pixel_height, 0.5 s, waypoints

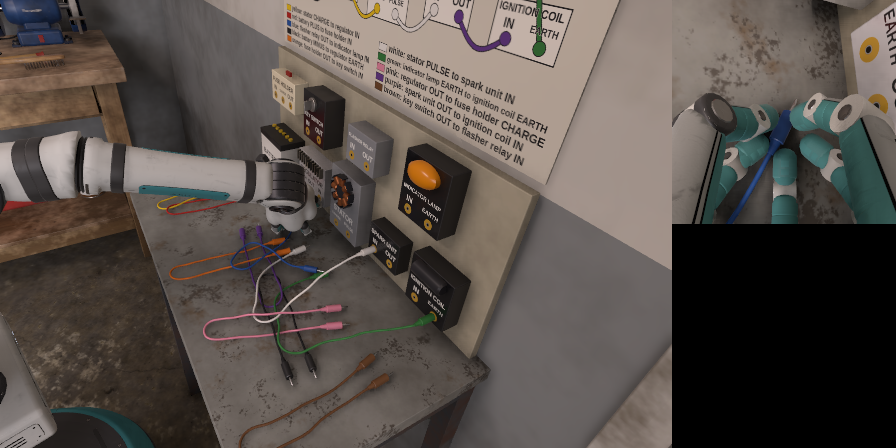R -64 531 753, 2 71 71, 94 22 -24, 23, tips 0 -20 146, 20 -6 146, 12 16 147, -10 15 146, -17 -7 146. Base. Camera 553, 3 59 80, 100 -5 0

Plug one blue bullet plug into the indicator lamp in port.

R293215016500500500498t500503500i498500500m498498500r499499501l500502501 B500500500
